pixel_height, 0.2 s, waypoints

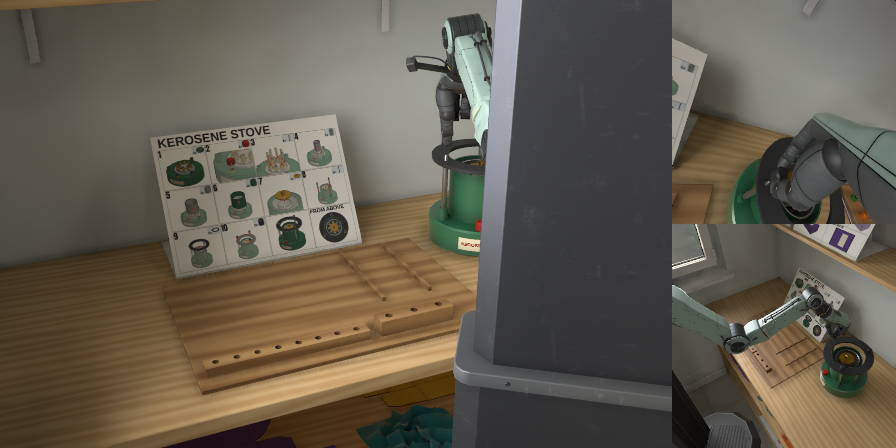R 227 467 1501, 0 100 0, 11 0 99, 7, tips 20 37 148, 21 72 150, 8 54 76, -14 51 67. Base. Camera 721, -1 41 91, 100 2 0

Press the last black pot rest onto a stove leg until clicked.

R446136251500498499493t502507498i501493498m500499501r500499501 B500500500
